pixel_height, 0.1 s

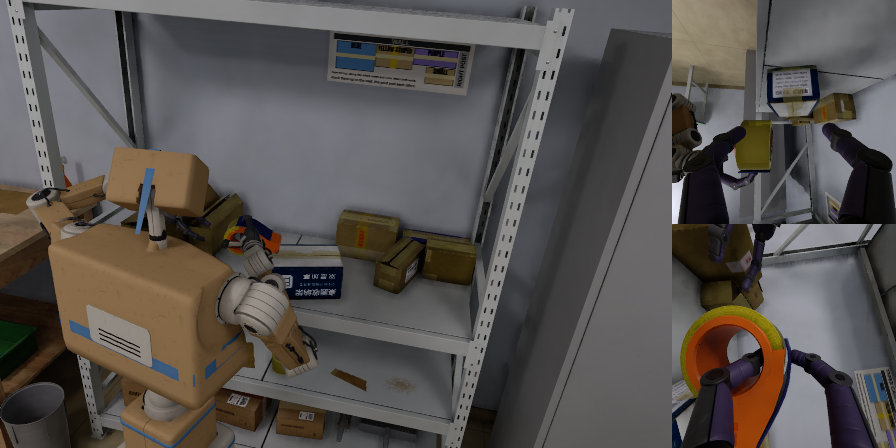R -240 680 1374, -33 -4 94, 17 -99 2, 20, tips 0 -24 146, 0 12 145. L -386 745 1443, 85 53 5, -6 0 100, 90, tips 0 53 146, 0 -53 147. Base. Camera 976, 3 43 90, 100 -7 0

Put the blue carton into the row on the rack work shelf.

R243224297500500500485t500530486i500466480 L203229232500500500501t500500500i500500500 B499484446
